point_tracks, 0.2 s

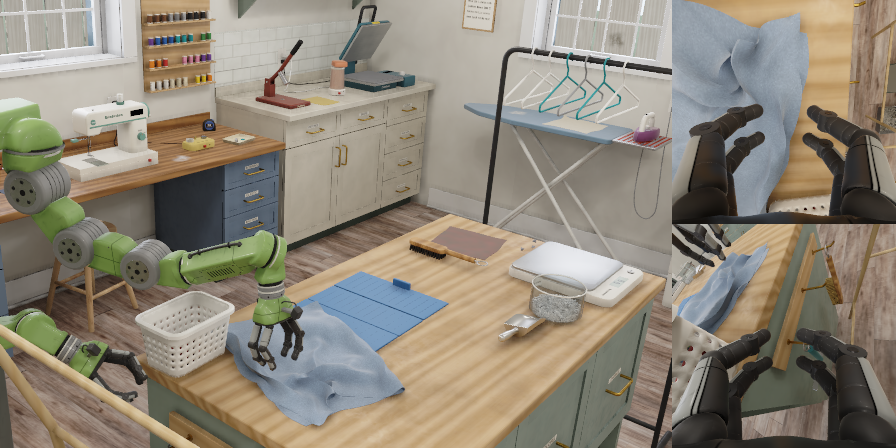R -449 363 1740, 82 54 20, -33 73 -59, 28, tips 19 -22 146, 18 22 147, -18 22 147, -18 -22 147. L -130 303 1769, 9 97 23, -71 22 -67, 48, tips 18 33 146, 18 -31 146, -18 -31 146, -18 31 146. Camera 1924, 5 -93 -36
0: (86.0, 358.7, 1.716)
1: (138.8, 376.6, 1.754)
2: (128.3, 395.0, 1.726)
3: (0.019, -0.022, 0.146)
4: (0.018, 0.022, 0.147)
5: (-0.018, 0.022, 0.147)
6: (-0.018, -0.022, 0.147)
10: (272.1, 306.6, 1.741)
11: (266.2, 361.7, 1.746)
12: (288.8, 351.6, 1.792)
13: (0.018, 0.033, 0.146)
14: (0.018, -0.031, 0.146)
15: (-0.018, -0.031, 0.146)
16: (-0.018, 0.031, 0.146)

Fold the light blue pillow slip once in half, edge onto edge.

0: (86.3, 358.9, 1.716)
1: (139.0, 376.7, 1.754)
2: (128.5, 395.2, 1.726)
10: (279.4, 319.9, 1.738)
11: (271.0, 374.2, 1.748)
12: (294.2, 363.6, 1.794)
13: (0.018, 0.033, 0.147)
14: (0.018, -0.033, 0.146)
15: (-0.018, -0.033, 0.147)
16: (-0.018, 0.033, 0.147)
